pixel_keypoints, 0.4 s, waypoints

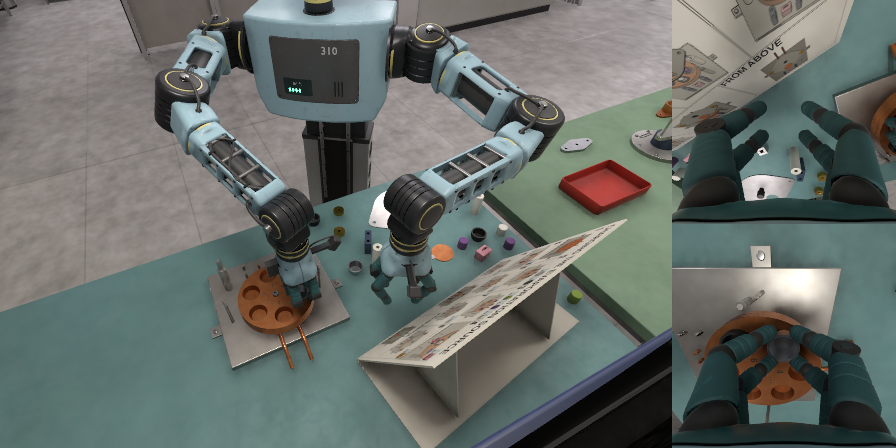R -72 138 756, 3 69 72, 43 64 -63, 12, tips 19 -15 130, 19 13 130, -19 13 130, -19 -15 130. L 120 123 700, 3 69 72, -100 3 2, 35, tips 19 25 131, 19 -26 131, -19 -26 131, -19 25 131. Base. Camera 1555, -3 -69 -72

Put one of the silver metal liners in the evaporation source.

R456536490458576502468608481t500487501i500513501m500513501r500488501 L565528509543589510575590507i500500500m500500500r500500500 B500500500
